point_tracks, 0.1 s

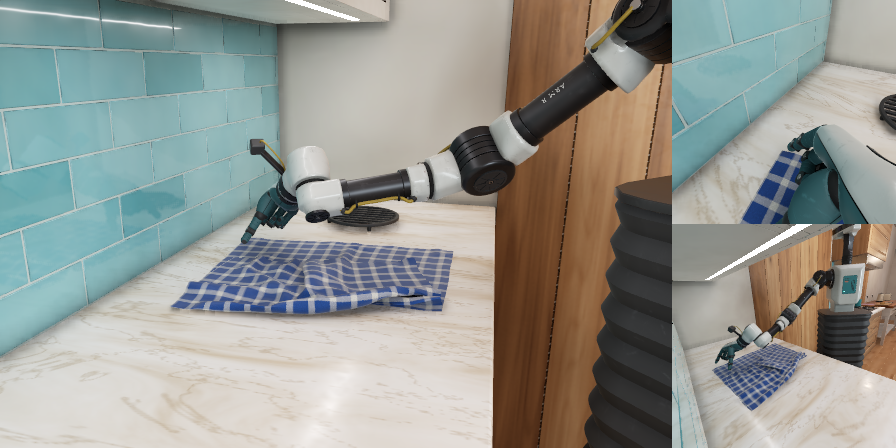R -177 12 1162, -60 76 23, 2 -28 96, 72, tips 15 -12 123, 15 106 124, 6 44 74, -10 40 66, -22 39 60. Camera 376, 0 -96 -27
0: (283.3, 183.7, 1.134)
1: (246.1, 235.4, 1.118)
2: (253.3, 222.5, 1.206)
3: (0.015, -0.012, 0.123)
4: (0.015, 0.106, 0.124)
5: (0.006, 0.044, 0.074)
6: (-0.010, 0.040, 0.066)
7: (-0.022, 0.039, 0.060)

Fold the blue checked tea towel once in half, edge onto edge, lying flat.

0: (283.4, 184.9, 1.135)
1: (245.2, 235.8, 1.120)
2: (253.5, 223.2, 1.208)
4: (0.015, 0.106, 0.123)
6: (-0.010, 0.041, 0.066)
7: (-0.021, 0.039, 0.060)
